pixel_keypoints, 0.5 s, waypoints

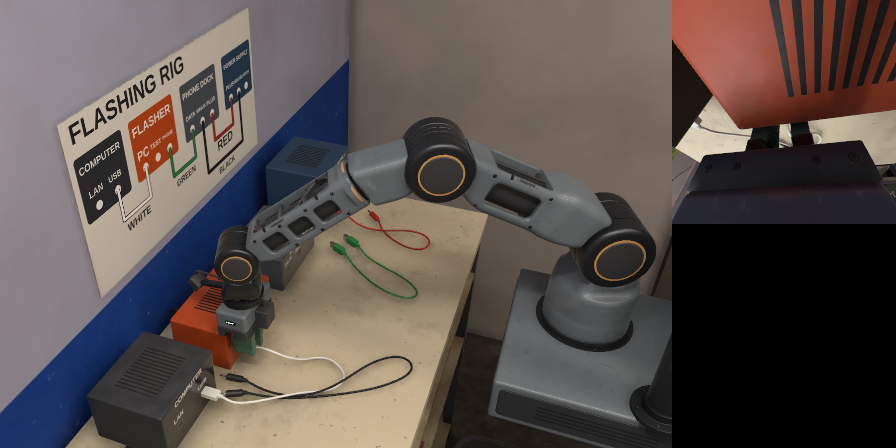R -151 203 1147, 1 82 57, 35 -54 77, 16. Base. Camera 871, 0 -82 -57

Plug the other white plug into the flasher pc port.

R407593499406685496419661502
